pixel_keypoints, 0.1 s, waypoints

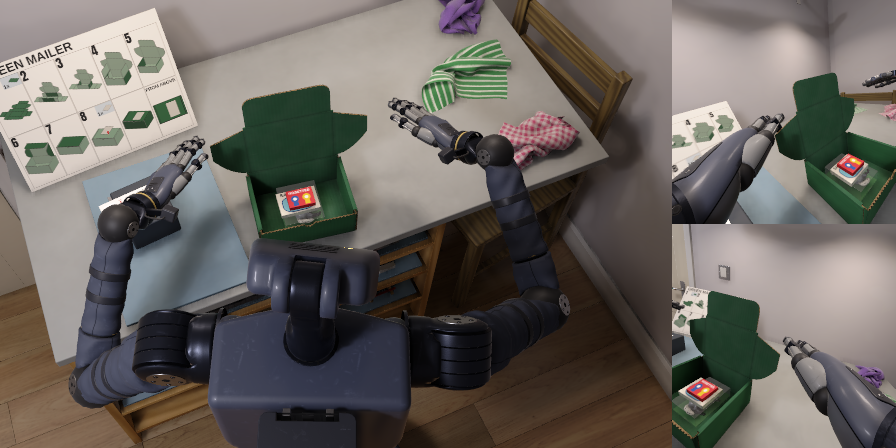R 146 -157 1622, -56 37 74, -35 -92 19, 30, tips 56 104 74, 27 144 97, 4 154 102, -18 145 98, -40 120 88. L -277 -68 1576, 53 18 83, -5 98 -18, 29, tips 54 -104 75, 27 -143 96, 4 -153 102, -18 -145 97, -39 -120 89. Base. Camera 2307, 0 -52 -86

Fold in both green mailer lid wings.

R608341507567398493560364499t502500500i500500500m500500500r500500500l500502497 L317425503367459493365421498t501500499i500500500m500500500r500500500l499498497 B500500500
